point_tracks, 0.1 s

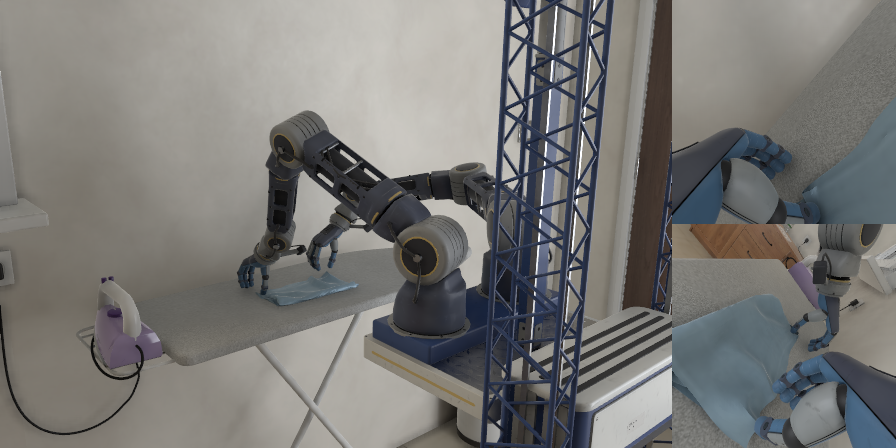R -35 117 1835, -7 96 26, -84 9 -54, 27, tips 13 20 104, 18 59 106, 3 59 105, -11 60 103. L -214 170 1740, -7 94 32, 68 28 -68, 46, tips 13 -10 104, 17 -69 106, 3 -69 105, -10 -69 102. Camera 1498, 0 -97 -25
0: (325.6, 223.5, 1.803)
1: (329.9, 263.1, 1.848)
2: (315.8, 265.2, 1.822)
3: (0.013, 0.020, 0.104)
4: (0.018, 0.059, 0.106)
5: (0.003, 0.059, 0.105)
6: (-0.011, 0.060, 0.103)
10: (256.7, 244.4, 1.701)
11: (262.9, 290.2, 1.717)
12: (248.3, 281.7, 1.762)
13: (0.013, -0.010, 0.104)
14: (0.017, -0.069, 0.106)
15: (0.003, -0.069, 0.105)
16: (-0.010, -0.069, 0.102)

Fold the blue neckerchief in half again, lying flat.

0: (327.3, 219.4, 1.805)
1: (331.7, 259.0, 1.849)
2: (317.3, 261.0, 1.823)
3: (0.013, 0.019, 0.104)
4: (0.018, 0.060, 0.106)
5: (0.004, 0.060, 0.105)
10: (257.0, 245.2, 1.701)
11: (263.5, 291.3, 1.716)
12: (248.3, 282.4, 1.763)
13: (0.013, -0.007, 0.105)
